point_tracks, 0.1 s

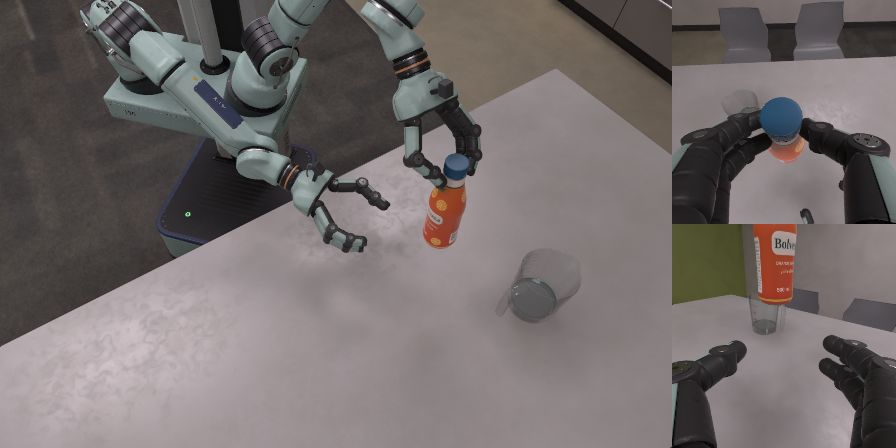R 69 -4 1112, 86 50 -9, -48 72 -50, 89, tips 0 -57 177, 15 56 178, -15 55 178. L 200 -93 916, 39 88 25, -83 46 -32, 30, tips 0 27 177, 15 -26 178, -15 -26 177. Camera 1085, 0 -56 -83
0: (318.9, 193.0, 1.123)
1: (378.7, 203.0, 1.139)
2: (355.6, 240.4, 1.085)
3: (0.000, -0.057, 0.177)
4: (0.015, 0.056, 0.178)
5: (-0.015, 0.055, 0.178)
10: (425.7, 104.9, 0.886)
11: (438.7, 175.8, 0.908)
12: (460.5, 163.5, 0.924)
13: (0.000, 0.027, 0.177)
14: (0.015, -0.026, 0.178)
15: (-0.015, -0.026, 0.177)

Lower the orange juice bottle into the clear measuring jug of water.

0: (312.4, 184.8, 1.112)
1: (371.4, 197.4, 1.138)
2: (347.8, 234.8, 1.083)
5: (-0.015, 0.056, 0.178)
10: (448.1, 111.4, 0.879)
11: (466.0, 180.2, 0.903)
12: (480.7, 171.0, 0.915)
13: (0.000, 0.006, 0.169)
14: (0.015, -0.009, 0.172)
15: (-0.015, -0.009, 0.172)
